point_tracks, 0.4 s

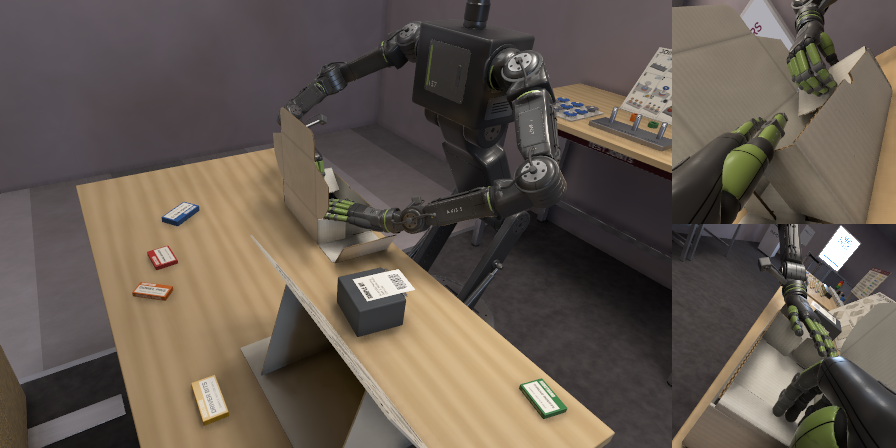R -61 -127 1439, 12 92 37, 45 28 -85, 50, tips 15 0 126, 21 63 124, 4 66 124, -13 62 122, -27 64 109. L 32 20 1302, -47 55 69, 76 65 0, 31, tips 57 -102 75, 27 -143 97, 4 -154 102, -18 -145 97, -34 -121 88. Base. Camera 729, 3 -85 -53
0: (309.7, 142.9, 1.395)
1: (310.5, 179.3, 1.469)
2: (319.9, 184.0, 1.409)
3: (0.015, 0.000, 0.126)
4: (0.021, 0.063, 0.124)
5: (0.004, 0.066, 0.124)
6: (-0.013, 0.062, 0.122)
7: (-0.027, 0.064, 0.109)
10: (369.4, 205.2, 1.219)
11: (353.6, 236.1, 1.302)
12: (339.6, 224.0, 1.302)
13: (0.057, -0.102, 0.075)
14: (0.027, -0.143, 0.097)
15: (0.004, -0.154, 0.102)
16: (-0.018, -0.145, 0.097)
17: (-0.034, -0.121, 0.088)
base: (0.000, 0.000, 0.000)

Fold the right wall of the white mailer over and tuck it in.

0: (304.5, 149.6, 1.389)
1: (311.3, 182.4, 1.474)
2: (320.7, 188.4, 1.416)
4: (0.021, 0.064, 0.124)
6: (-0.012, 0.067, 0.122)
7: (-0.027, 0.070, 0.109)
10: (369.6, 206.0, 1.221)
11: (354.2, 236.9, 1.304)
12: (340.0, 224.9, 1.304)
13: (0.058, -0.102, 0.075)
16: (-0.018, -0.146, 0.097)
17: (-0.034, -0.119, 0.090)
